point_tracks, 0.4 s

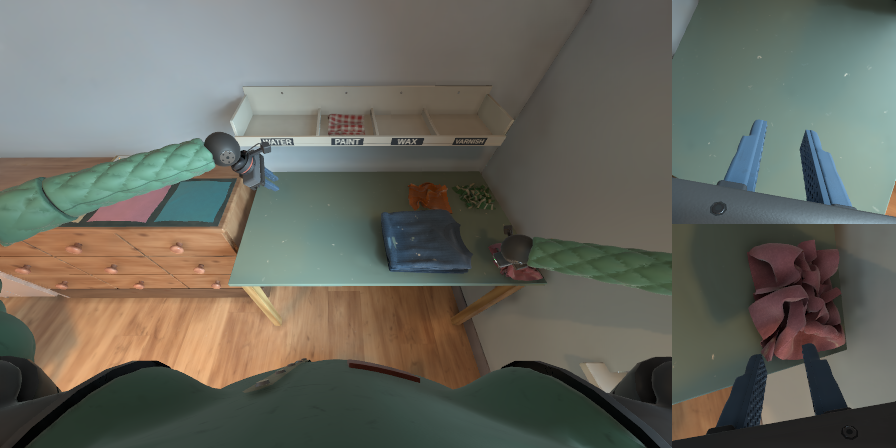R 652 136 836, 52 29 81, 83 -40 -39, 32. L -214 -142 779, 43 27 86, 17 91 -37, 30. Base. Head 0 52. Camera 1621, 0 -61 -79
0: (513.9, 253.5, 0.739)
1: (502.0, 261.7, 0.846)
2: (517.8, 257.0, 0.826)
10: (247.0, 165.0, 0.676)
11: (273.9, 188.3, 0.770)
12: (272.9, 176.1, 0.788)
base: (0.000, 0.000, 0.000)
head: (0.000, 0.906)

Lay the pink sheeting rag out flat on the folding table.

0: (515.1, 260.2, 0.737)
1: (501.1, 263.2, 0.850)
2: (517.7, 262.7, 0.826)
10: (246.9, 165.0, 0.676)
11: (273.9, 188.3, 0.769)
12: (272.9, 176.1, 0.788)
